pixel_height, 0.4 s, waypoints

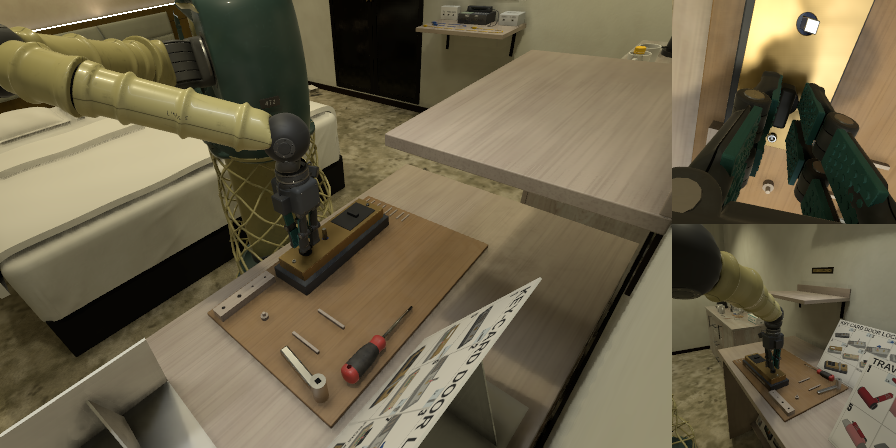R -114 513 630, 0 100 0, 74 0 -67, 16. Base. Camera 620, -6 61 79, 100 9 0

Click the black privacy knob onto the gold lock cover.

R304237105500500500484 B500500500
